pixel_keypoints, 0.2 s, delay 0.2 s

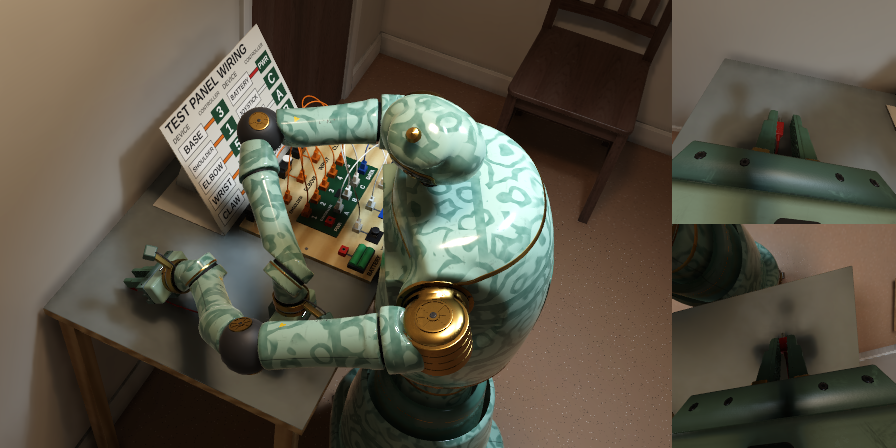R -79 245 1603, 3 75 66, -42 60 -68, 11. L -424 114 1700, -80 6 60, 43 -64 63, 19. Base. Camera 1433, 9 -65 -76

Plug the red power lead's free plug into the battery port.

R455620500462677498457687502 L340577502305572500296591499 B500500500
